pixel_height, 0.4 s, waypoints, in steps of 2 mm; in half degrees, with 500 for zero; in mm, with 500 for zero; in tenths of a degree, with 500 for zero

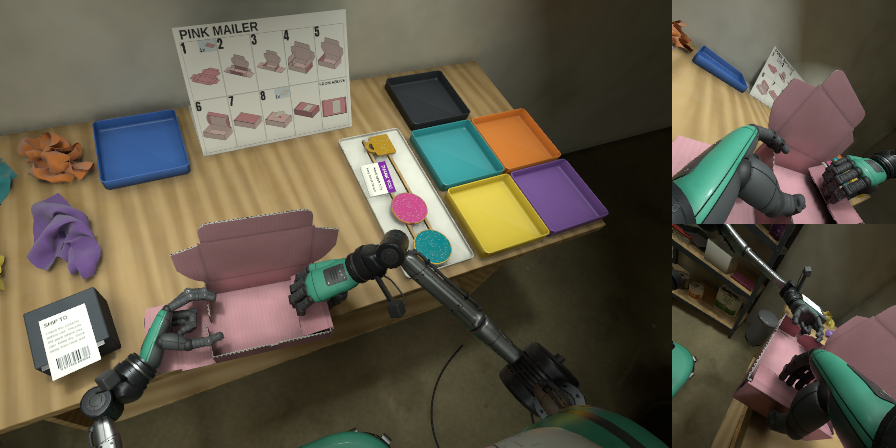R 64 806 300, -12 99 -3, -96 -12 -25, 44, tips 15 17 124, 21 77 125, 4 76 126, -12 77 122, -27 79 109. L -135 788 264, 94 12 32, 31 8 -95, 64, tips 17 -7 125, 23 -80 125, 8 -91 126, -10 -40 65, -22 -39 59. Base. Camera 1654, 11 84 53, 99 -13 0

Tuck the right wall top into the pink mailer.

R316306422501500498492t500505500i500495500m500500500r500494500l500494500 L212316430498500499503t497502500i500500500m496497500r500500500l500500500 B500500500
